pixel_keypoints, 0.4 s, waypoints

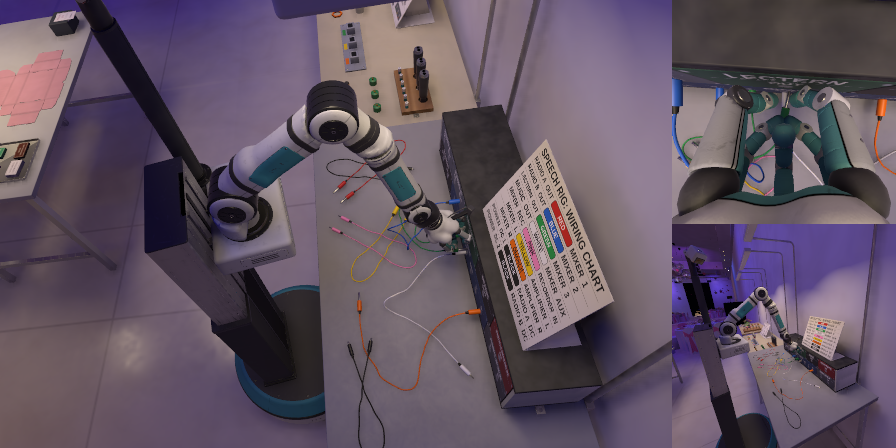R 362 45 1395, 61 36 70, -56 83 6, 21, tips 0 -25 147, 24 -8 147, 0 10 142, 12 -17 93, -10 2 142. Base. Camera 2225, -13 -53 -84

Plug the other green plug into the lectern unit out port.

R602500500622515500617527500t500500500i499500499m497495497r500500500l505502497
